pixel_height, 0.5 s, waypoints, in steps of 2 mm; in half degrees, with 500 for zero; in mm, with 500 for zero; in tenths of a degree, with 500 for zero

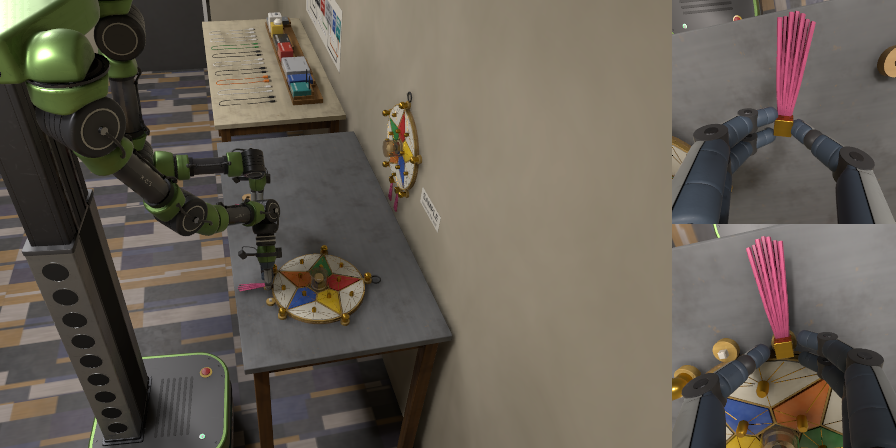R -167 1277 1234, -1 100 0, -15 0 99, 27, tips 0 -23 145, 12 21 147, -12 21 147. L -220 1203 1523, 0 100 1, 4 -1 100, 12, tips 0 14 145, 12 -15 146, -12 -15 146. Base. Camera 2110, 2 64 77, 100 -4 0

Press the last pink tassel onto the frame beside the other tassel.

R266273430500500500503t500499500i500501500m500501500 L258204453500500500488t500486494i500512496m500512496 B500500500
